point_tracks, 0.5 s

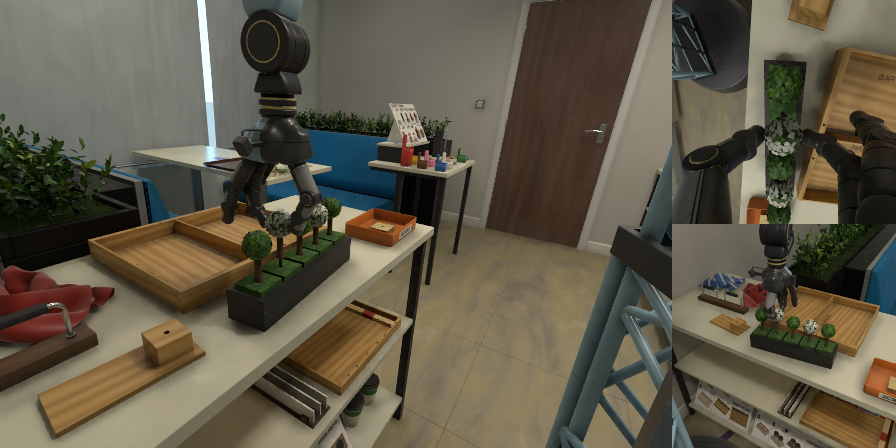R -101 -9 613, -4 94 34, -88 -19 43, 46, tips 0 -36 176, 30 94 176, 0 33 178, -30 94 176. Camera 364, 4 -94 -34
0: (277.5, 150.2, 0.572)
1: (294.0, 221.5, 0.599)
2: (263.9, 214.7, 0.627)
3: (0.000, -0.036, 0.176)
4: (0.030, 0.094, 0.176)
5: (0.000, 0.033, 0.178)
6: (-0.030, 0.094, 0.176)

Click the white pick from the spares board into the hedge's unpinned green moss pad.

0: (277.7, 158.2, 0.576)
1: (290.5, 227.9, 0.606)
2: (267.3, 222.4, 0.628)
3: (0.000, -0.025, 0.173)
4: (0.030, 0.094, 0.177)
5: (0.000, 0.015, 0.173)
